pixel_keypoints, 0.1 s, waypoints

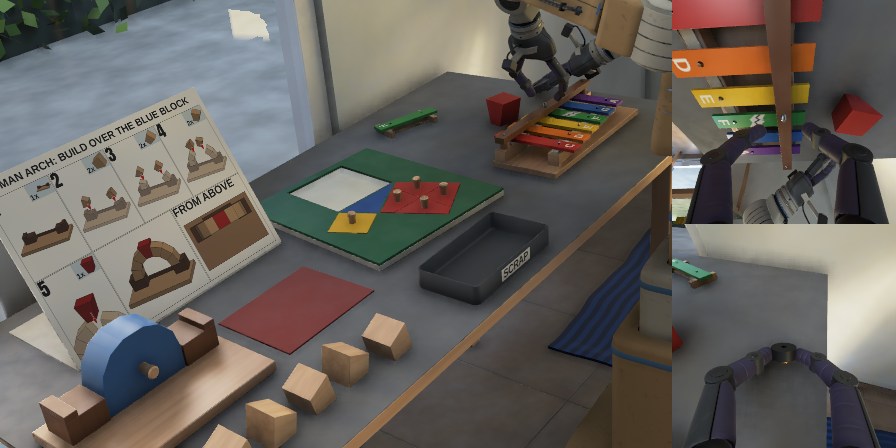R 448 -305 2041, -67 36 64, 47 -46 75, 22, tips 0 -20 146, 0 19 146. L 403 -255 1797, 35 68 64, -74 -22 63, 41, tips 0 29 146, 0 -29 146. Base. Camera 749, -13 -88 -46

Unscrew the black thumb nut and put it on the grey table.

R746256501699298503703292498t500504499i500494498 L692228500691300501720306499t500500499i500500500 B500500500
